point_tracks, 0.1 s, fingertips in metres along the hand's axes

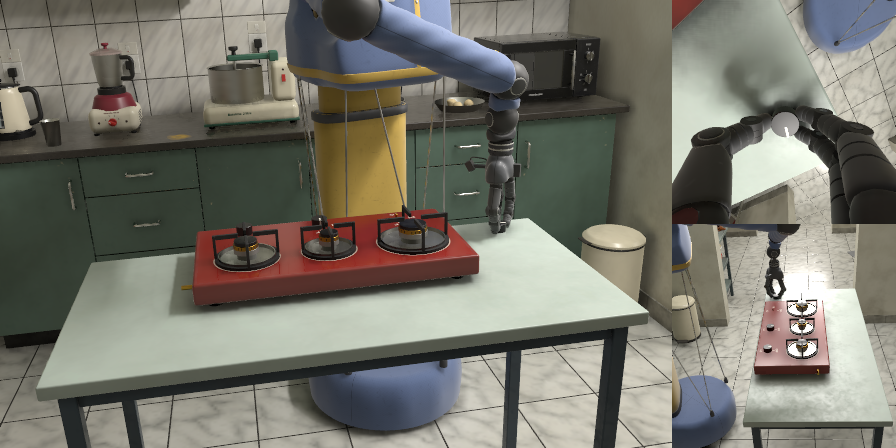R 408 -7 1722, 5 94 35, 45 -33 83, 28, tips 0 -26 177, 15 24 178, -15 25 179. Base. Camera 632, -5 -94 -34
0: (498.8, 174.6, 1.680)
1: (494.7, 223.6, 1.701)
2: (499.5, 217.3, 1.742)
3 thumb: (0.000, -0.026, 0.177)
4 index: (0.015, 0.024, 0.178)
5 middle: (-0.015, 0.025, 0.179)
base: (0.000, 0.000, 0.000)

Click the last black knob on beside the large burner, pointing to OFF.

0: (498.8, 174.8, 1.680)
1: (495.5, 222.7, 1.708)
2: (498.7, 218.6, 1.735)
3 thumb: (0.000, -0.012, 0.171)
4 index: (0.015, 0.015, 0.174)
5 middle: (-0.015, 0.012, 0.174)
